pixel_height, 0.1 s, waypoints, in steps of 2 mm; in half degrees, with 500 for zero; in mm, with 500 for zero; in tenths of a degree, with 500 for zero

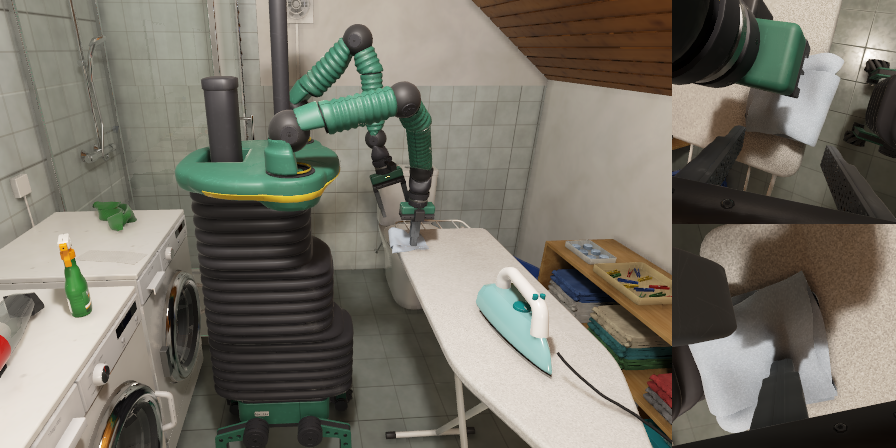R 274 629 1370, -2 100 7, 100 1 7, 0. L 216 533 1434, 31 95 -6, -95 31 -7, 81. Base. Camera 1524, 0 38 92, 100 0 0

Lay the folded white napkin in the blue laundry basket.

R412241447500500500500 L395208496500500501500 B500501500
